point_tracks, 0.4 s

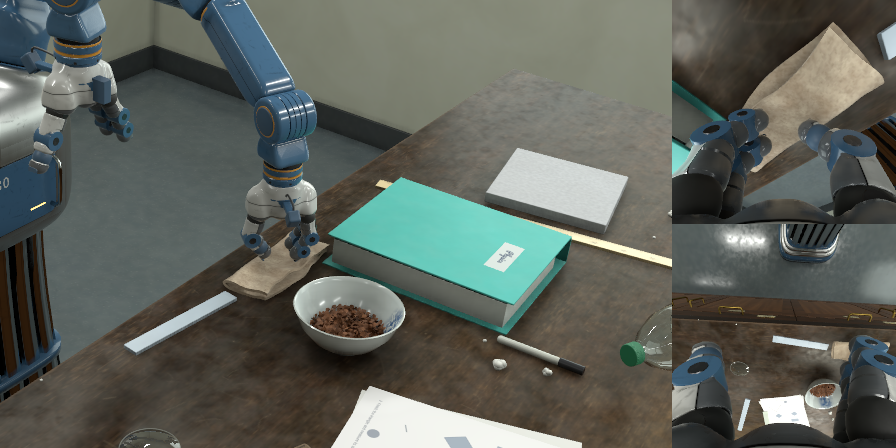R -338 -109 1476, -10 87 49, 53 -37 76, 115, tips 0 -72 116, 15 70 117, -15 70 117. L -88 32 1737, -6 86 50, -95 10 -30, 26, tips 0 25 116, 15 -23 117, -16 -24 117. Camera 1833, 10 -87 -49
0: (77.0, 54.6, 1.417)
1: (41.0, 156.8, 1.425)
2: (113.0, 124.5, 1.528)
3: (0.000, -0.072, 0.116)
4: (0.015, 0.070, 0.117)
5: (-0.015, 0.070, 0.117)
10: (281.4, 175.1, 1.677)
11: (264.1, 245.1, 1.730)
12: (292.5, 241.9, 1.744)
13: (0.000, 0.025, 0.116)
14: (0.015, -0.023, 0.117)
15: (-0.016, -0.024, 0.117)

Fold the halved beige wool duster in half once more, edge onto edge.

0: (77.1, 54.6, 1.417)
1: (41.1, 156.8, 1.425)
2: (113.1, 124.5, 1.528)
10: (276.9, 184.2, 1.685)
11: (259.4, 253.4, 1.739)
12: (288.1, 250.5, 1.752)
15: (-0.016, -0.024, 0.118)
